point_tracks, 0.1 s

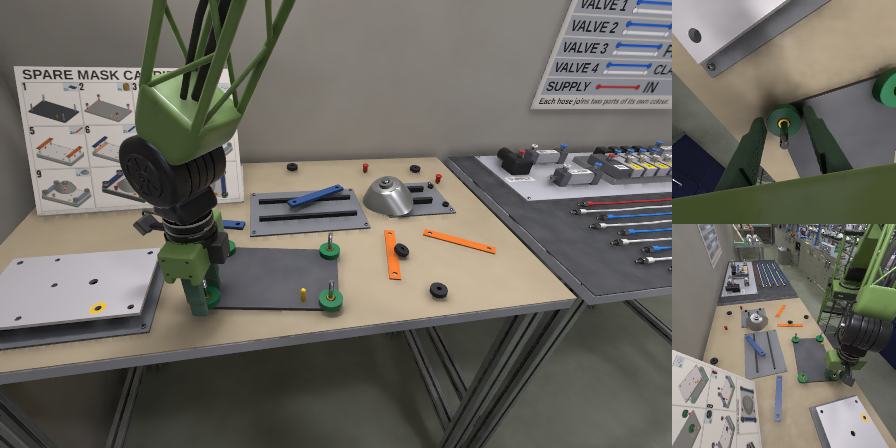R -208 121 554, -6 81 58, 5 -58 81, 48. Base. Camera 446, 6 -81 -58
0: (192.9, 239.6, 0.484)
1: (198.5, 314.3, 0.526)
2: (213.4, 282.3, 0.582)
base: (0.000, 0.000, 0.000)

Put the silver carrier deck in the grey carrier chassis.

0: (190.6, 233.1, 0.476)
1: (196.4, 309.3, 0.519)
2: (211.7, 277.4, 0.574)
